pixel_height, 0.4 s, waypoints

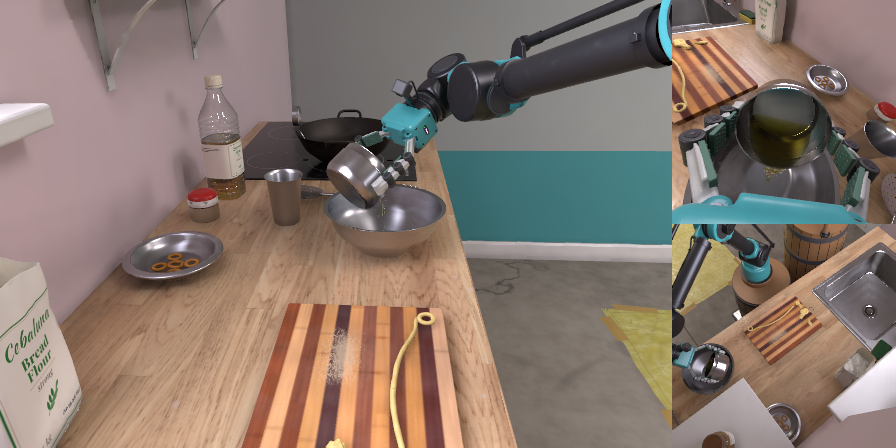R 26 292 793, -70 52 -48, -56 0 83, 103. Camera 439, -1 43 90, 100 3 0

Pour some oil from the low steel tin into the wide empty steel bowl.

R356177148498500503489
